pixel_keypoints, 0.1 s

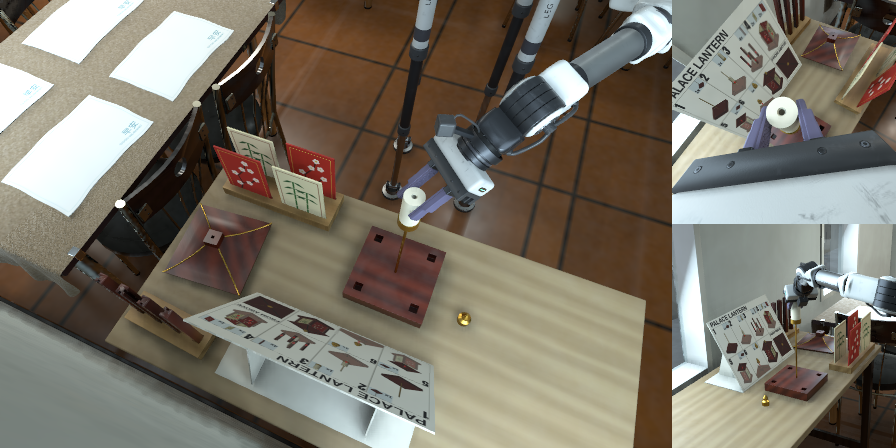R 125 -35 696, -65 57 50, -36 -81 46, 35. Base. Camera 929, -3 -48 -88

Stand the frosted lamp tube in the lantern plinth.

R625421555576501555565470547
